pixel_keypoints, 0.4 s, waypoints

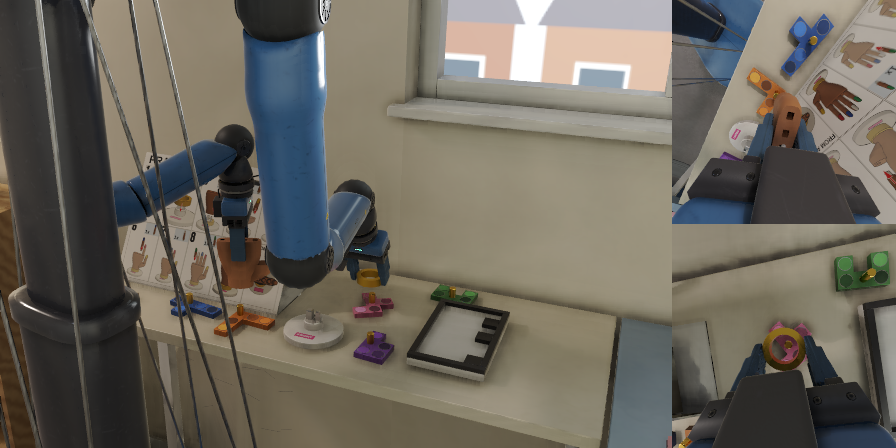R 71 106 1508, 17 68 71, 92 15 -36, 56. L -194 55 1450, 0 93 37, 1 -37 93, 31. Base. Camera 741, 0 -93 -37

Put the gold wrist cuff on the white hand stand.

R463545418460601422491610423 L401455500404535490403542510 B500500500
